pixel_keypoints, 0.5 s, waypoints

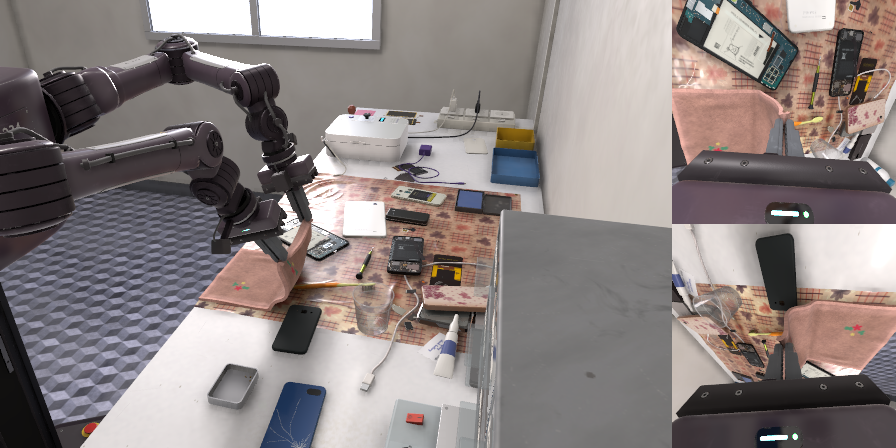R -106 56 1013, 42 61 67, -90 19 40, 3. L -67 -19 1147, 34 86 37, 90 -18 -39, 3. Camera 670, -1 -87 -49

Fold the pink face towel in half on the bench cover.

R360494559401554545394557543 L404427541432497538425500536
